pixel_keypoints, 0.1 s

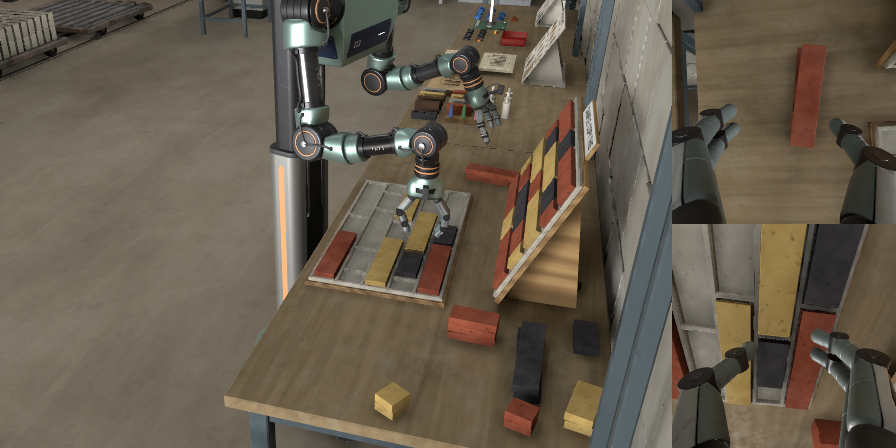R 214 11 1743, -1 88 48, 99 6 -9, 59, tips 0 -39 145, 12 37 146, -12 38 146. L 476 -288 2165, 40 84 37, -38 52 -77, 102, tips 0 60 146, 12 -59 147, -12 -59 147. Base. Camera 1791, 0 -88 -48

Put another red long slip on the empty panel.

R588440500567504500602507500t500500500i500500500m500500500 L640307500648373498656347501t500500500i500500500m500499500 B491498567
